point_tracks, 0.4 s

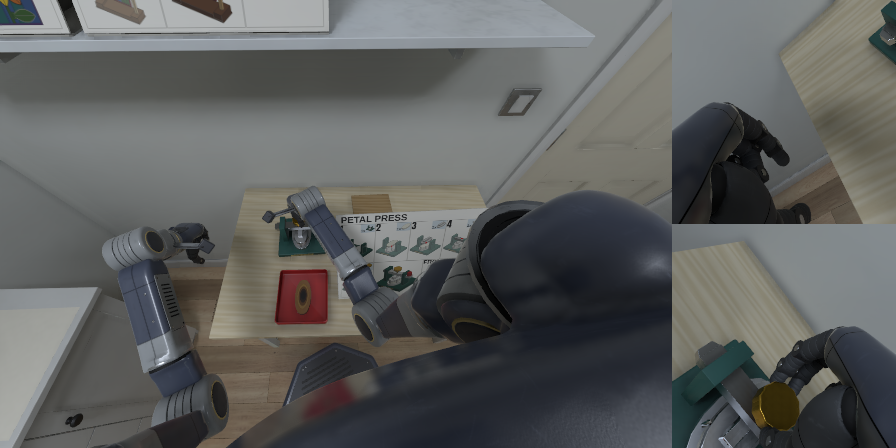R -126 -17 807, 0 56 83, -40 -76 51, 33, tips 14 23 124, 25 71 125, 6 70 125, -10 41 58, -22 41 53. L -368 76 662, -9 59 80, 6 80 -59, 23, tips 15 -21 124, 15 -73 125, 6 -44 74, -10 -40 66, -21 -39 60. Base. Head -27 57. Camera 789, 0 -55 -84
0: (292.5, 194.7, 0.707)
1: (300.2, 223.9, 0.793)
2: (295.2, 212.2, 0.821)
3: (0.014, 0.023, 0.124)
4: (0.025, 0.071, 0.125)
5: (0.006, 0.070, 0.125)
6: (-0.010, 0.041, 0.058)
7: (-0.022, 0.041, 0.053)
10: (184.3, 225.2, 0.566)
11: (200.4, 257.3, 0.649)
12: (204.5, 243.9, 0.674)
13: (0.015, -0.021, 0.124)
14: (0.015, -0.073, 0.125)
15: (0.006, -0.044, 0.074)
16: (-0.010, -0.040, 0.066)
17: (-0.021, -0.039, 0.060)
base: (0.000, 0.000, 0.000)
head: (-0.472, 0.989)

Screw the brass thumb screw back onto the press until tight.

0: (292.0, 194.8, 0.708)
1: (294.2, 222.2, 0.798)
2: (300.0, 213.9, 0.817)
3: (0.020, 0.054, 0.113)
4: (0.022, 0.055, 0.121)
5: (0.006, 0.056, 0.120)
6: (-0.010, 0.042, 0.056)
7: (-0.022, 0.042, 0.051)
10: (184.2, 225.3, 0.566)
11: (200.3, 257.4, 0.650)
12: (204.4, 244.1, 0.675)
13: (0.016, -0.021, 0.124)
14: (0.015, -0.072, 0.125)
